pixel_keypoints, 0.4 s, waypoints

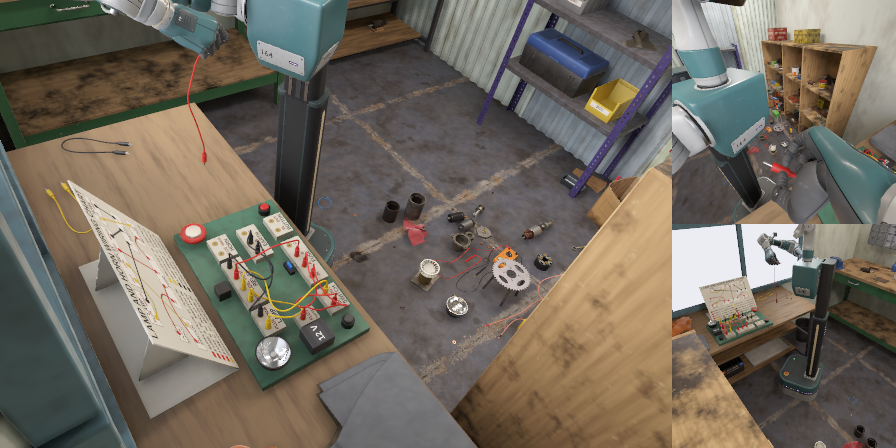R -273 -392 1076, 0 8 100, 98 21 -2, 0, tips 19 35 106, 20 56 108, 7 45 63, -10 43 56, -22 42 50. Base. Camera 1791, 14 -66 -74

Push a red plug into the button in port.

R359188500371229500378231500t501508496i500493496m500500500r501499500l500500500
